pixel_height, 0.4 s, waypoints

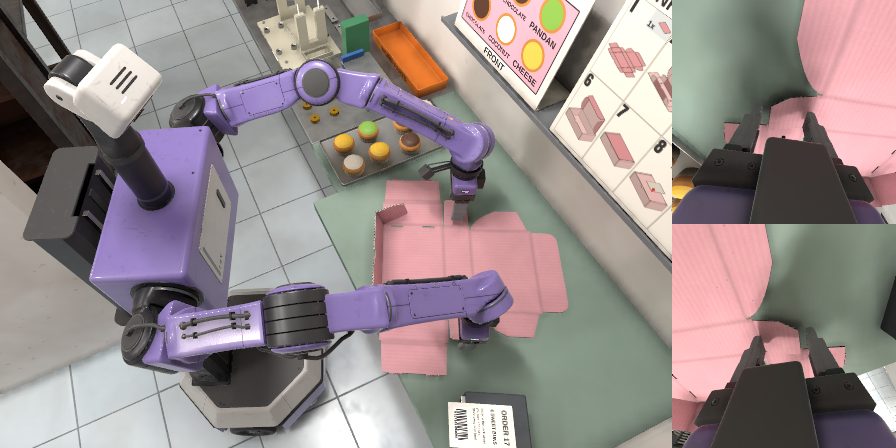R 192 987 333, 0 100 7, -7 7 -100, 60. L 215 986 642, -2 100 -7, -8 -7 -99, 60. Base. Camera 1018, -7 85 52, 100 8 0

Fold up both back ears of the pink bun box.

R466314055551500495480 L459205055448499503480 B500500500
